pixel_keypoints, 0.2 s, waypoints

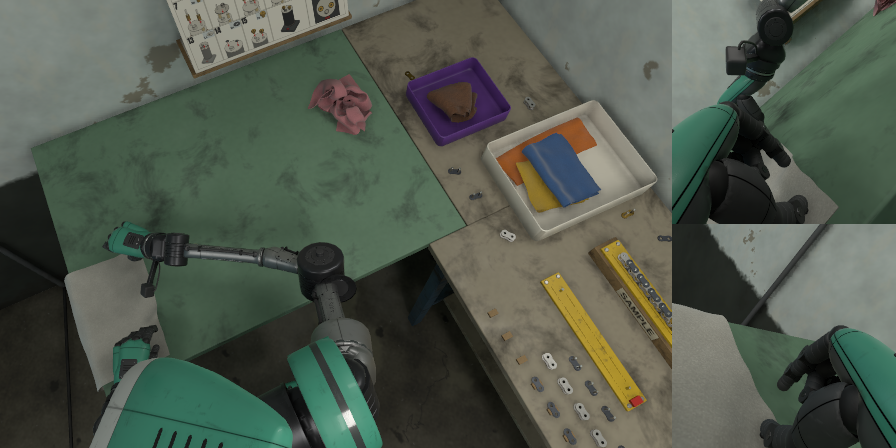R -521 70 1273, -41 23 88, -86 -41 -30, 17, tips 15 25 124, 15 69 126, 6 43 74, -10 40 66, -22 40 59. L -412 262 1189, 1 -19 98, 0 98 19, 16, tips 15 -25 124, 15 -69 125, 6 -43 74, -10 -40 66, -22 -39 60. Base. Camera 2042, 0 -39 -92

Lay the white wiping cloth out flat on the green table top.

R284530499290550500272539499t500497501i500500500m500500499r500500500l500500499 L293710499315686499314660498t500501500i500500500m500500500r500500500l501500500 B500500500
